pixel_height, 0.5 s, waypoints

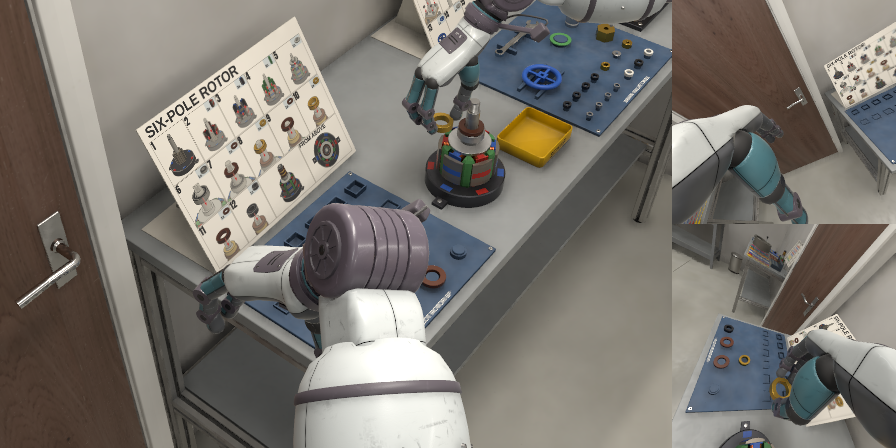R 187 1013 1249, -1 100 0, -90 0 -44, 34, tips 21 29 153, 34 84 155, 8 84 155. L -61 805 612, 0 100 0, 86 0 -51, 119, tips 21 14 152, 30 -130 154, 6 -130 154. Camera 1242, 0 72 70, 100 0 0

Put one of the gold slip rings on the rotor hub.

R476084231500500499485t501511498i499494499m500495499 L276336437500500500500m500500500
